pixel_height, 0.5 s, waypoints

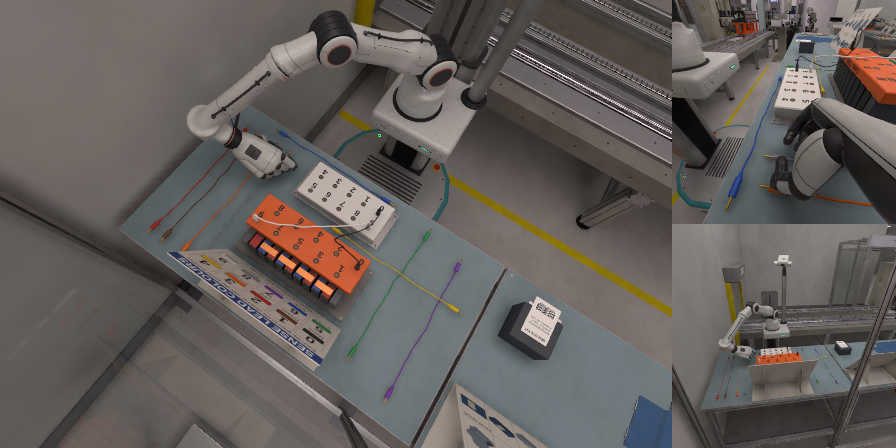R -110 1093 644, 37 84 40, 73 0 -68, 13, tips 24 42 154, 25 91 157, 9 62 105, -14 57 94, -31 56 85. Base. Camera 1113, 5 94 35, 100 -5 0

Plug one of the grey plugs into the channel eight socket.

R286158000501502499501t500500500i500500500m499500500r500500499l500500500 B500500500
